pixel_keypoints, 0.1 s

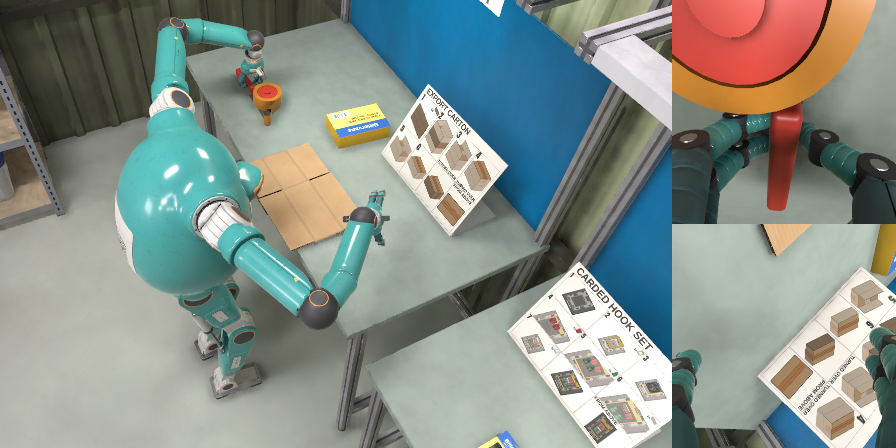R 132 -18 1827, 26 -4 96, -6 -100 -2, 126, tips 0 -75 146, 12 74 147, -12 74 147. L -325 -530 2361, -17 46 87, -82 42 -38, 15, tips 0 17 145, 12 -15 145, -12 -16 147. Base. Camera 1571, 6 -62 -78

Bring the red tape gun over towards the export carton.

R527484510532524508524452514t500500500i500500500m500500500 L416261500412293502416290499t500468482i500524490m500526487 B500500500
